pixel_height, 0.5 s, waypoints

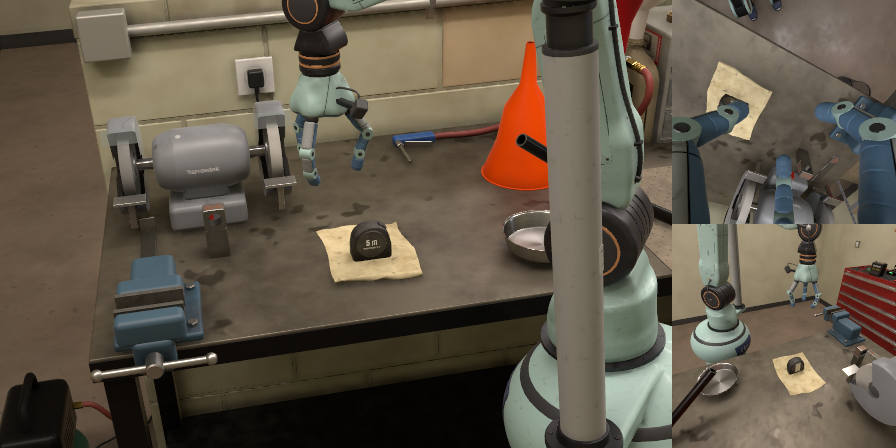R -41 535 1170, 0 100 0, -99 0 -13, 72, tips 0 -47 147, 37 21 147, -37 21 147. Camera 786, -2 48 88, 100 5 0

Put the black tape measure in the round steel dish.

R337166226501542499477t500506500i498499501m502500501
